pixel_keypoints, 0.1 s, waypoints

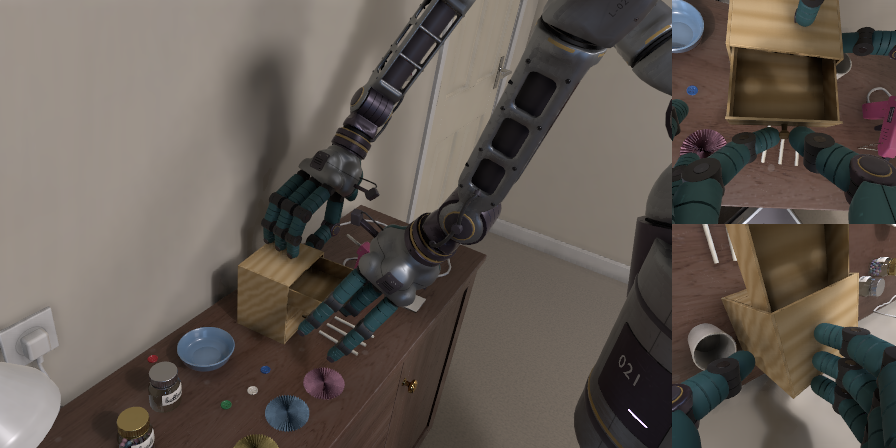R -88 45 1188, -48 88 0, -48 -26 -84, 70, tips 0 -51 231, 37 48 234, 0 48 234, -37 48 234. L 34 141 1072, -49 46 75, 47 -58 66, 10, tips 0 21 232, 37 -125 232, 0 -17 235, -37 -125 232. Camera 799, 10 -86 -51

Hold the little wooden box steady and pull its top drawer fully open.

R486461500469537497451527508t500500500i500497499m500497500r500494500 L549570498519599496514609502t500500500i500500500m500500500r500500500
